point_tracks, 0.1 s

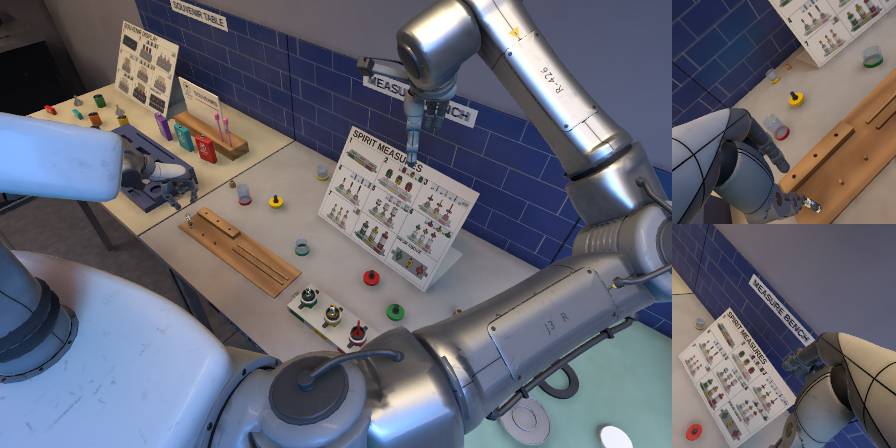R 140 -150 693, -1 70 72, 35 -67 65, 104, tips 9 -10 133, 25 112 135, 7 113 135, -11 113 131. L -436 -63 1140, 0 70 71, -77 45 -45, 14, tips 15 -29 135, 17 -72 136, 7 -47 80, -11 -44 71. Base. Camera 892, 1 -70 -72
0: (426.5, 71.2, 0.607)
1: (406.4, 157.4, 0.652)
2: (422.1, 120.2, 0.733)
3: (0.009, -0.010, 0.133)
4: (0.025, 0.112, 0.135)
5: (0.007, 0.113, 0.135)
6: (-0.011, 0.113, 0.131)
10: (171.9, 167.8, 1.054)
11: (178.4, 203.7, 1.132)
12: (189.6, 198.7, 1.147)
13: (0.015, -0.029, 0.135)
14: (0.017, -0.072, 0.136)
15: (0.007, -0.047, 0.080)
16: (-0.011, -0.044, 0.071)
base: (0.000, 0.000, 0.000)

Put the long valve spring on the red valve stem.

0: (426.6, 71.2, 0.607)
1: (406.4, 157.4, 0.652)
2: (422.2, 120.2, 0.733)
10: (171.7, 173.1, 1.077)
11: (177.9, 207.9, 1.154)
12: (189.0, 202.8, 1.170)
13: (0.015, -0.030, 0.135)
